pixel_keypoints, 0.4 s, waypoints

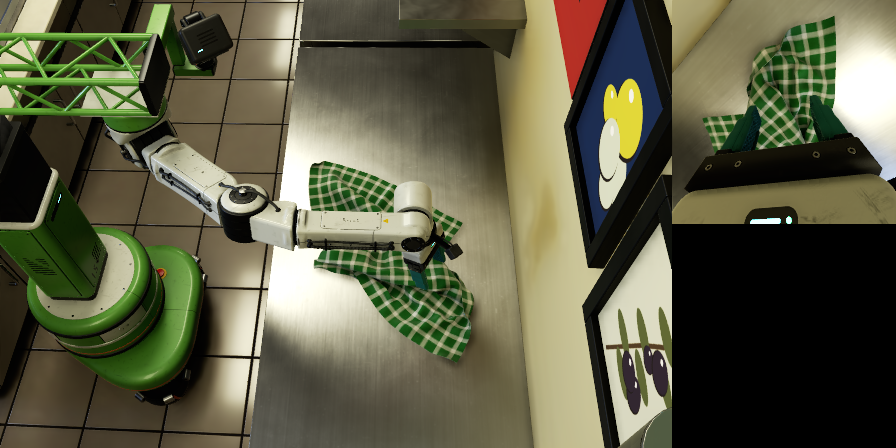R 209 102 1476, 26 62 74, -53 73 -43, 70. Camera 2339, -5 -54 -84

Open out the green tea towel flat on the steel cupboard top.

R584516499602542499582588500
